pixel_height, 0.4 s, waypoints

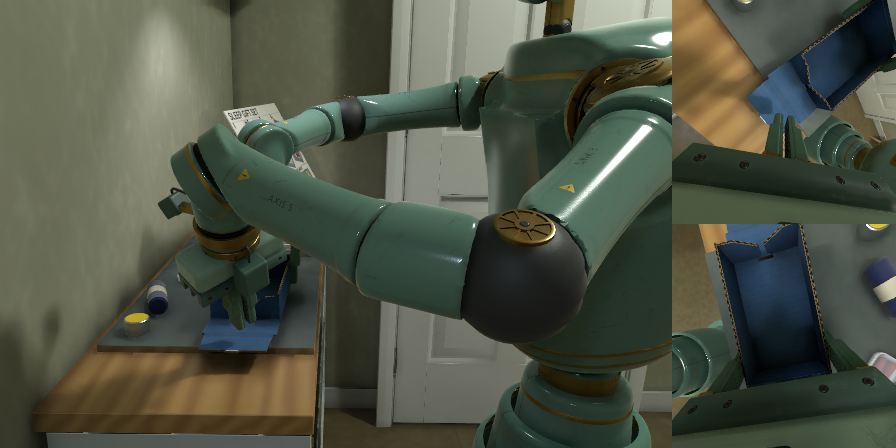R -115 306 804, -1 93 -38, -100 0 2, 95. L -109 281 604, 1 91 42, 74 -29 61, 5. Base. Camera 349, 0 26 96, 100 -1 0

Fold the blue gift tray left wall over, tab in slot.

R260273044500500500494 L243318067501474488495 B500500500
